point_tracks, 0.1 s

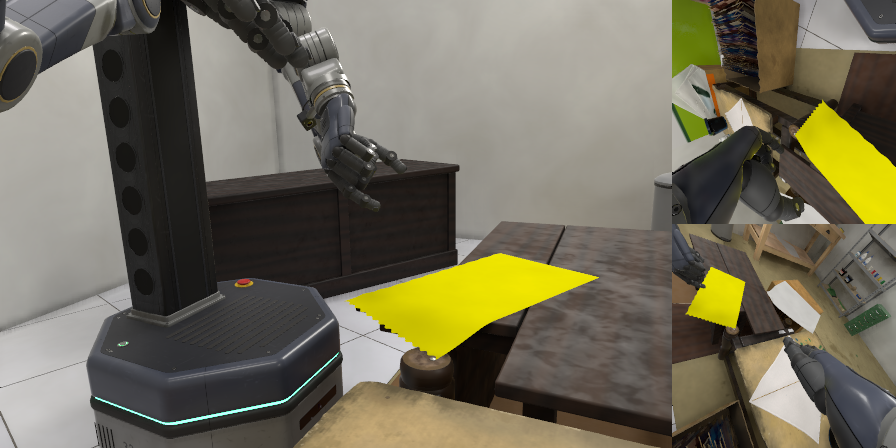R -131 -96 317, -6 97 21, 99 4 10, 28, tips 56 104 74, 26 139 102, 5 153 102, -17 144 97, -40 123 85. L 71 -58 720, 81 59 -2, 50 -67 55, 45, tips 15 -6 124, 15 -90 126, 6 -43 75, -10 -40 66, -21 -39 60. Camera 679, -5 -97 -22
0: (123.8, -141.5, 0.291)
1: (89.9, 69.6, 0.315)
2: (167.7, 75.0, 0.320)
3: (0.056, 0.104, 0.074)
4: (0.026, 0.139, 0.102)
5: (0.005, 0.153, 0.102)
6: (-0.017, 0.144, 0.097)
7: (-0.040, 0.123, 0.085)
10: (316.7, 134.3, 0.722)
11: (393.9, 169.3, 0.738)
12: (373.6, 197.6, 0.702)
13: (0.015, -0.006, 0.124)
14: (0.015, -0.090, 0.126)
15: (0.006, -0.043, 0.075)
16: (-0.010, -0.040, 0.066)
17: (-0.021, -0.039, 0.060)

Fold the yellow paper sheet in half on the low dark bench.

0: (124.3, -141.2, 0.292)
1: (89.7, 69.7, 0.315)
2: (168.9, 75.2, 0.320)
4: (0.026, 0.144, 0.096)
10: (306.8, 150.5, 0.708)
11: (388.5, 180.7, 0.705)
12: (368.3, 210.4, 0.684)
13: (0.015, -0.016, 0.124)
14: (0.015, -0.085, 0.126)
15: (0.006, -0.043, 0.074)
16: (-0.010, -0.040, 0.065)
17: (-0.021, -0.039, 0.059)
